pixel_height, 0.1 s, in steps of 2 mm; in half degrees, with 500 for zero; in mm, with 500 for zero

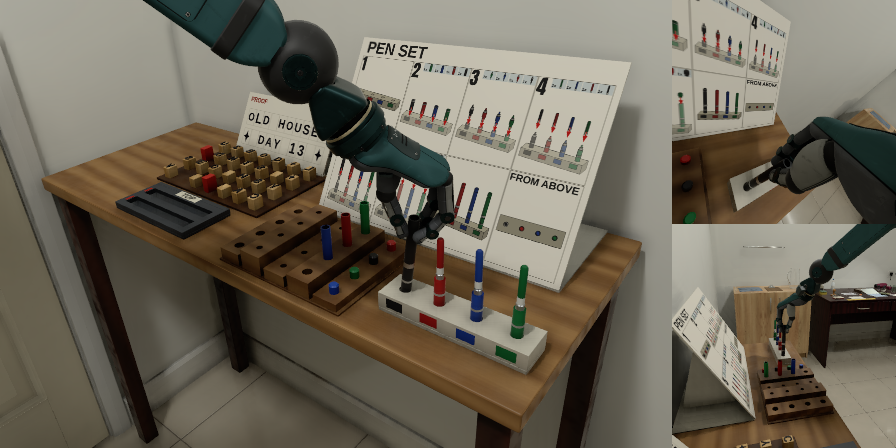R 66 330 576, -2 99 16, 99 4 -11, 3, tips 15 38 124, 23 56 126, 6 56 125. Camera 1257, -3 48 87, 100 7 0

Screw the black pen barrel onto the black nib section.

R405224463493487491497t503521492i498488496m500494497
